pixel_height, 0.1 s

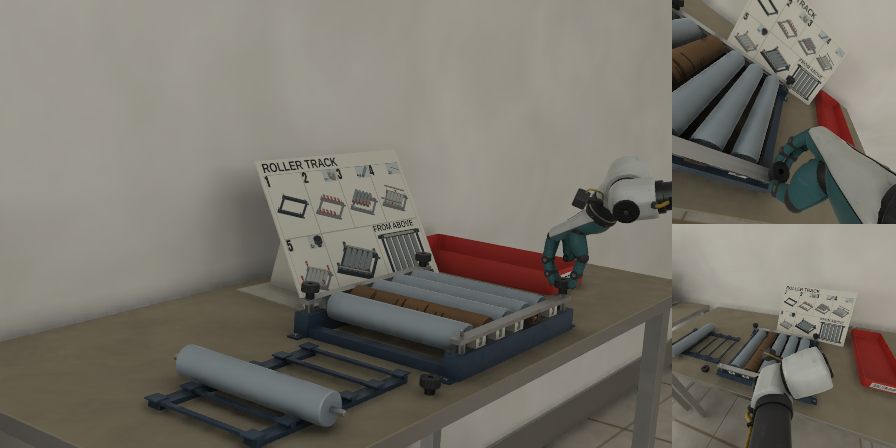R 437 435 1793, 1 100 0, -62 0 78, 22, tips 18 28 124, 24 65 126, 7 65 125, -10 43 56, -22 42 51. Base. Camera 532, 1 19 98, 100 -5 0

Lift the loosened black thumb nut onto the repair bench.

R563278097500479501485t504539482i496477491m498479490r500499500l500500500 B500500500
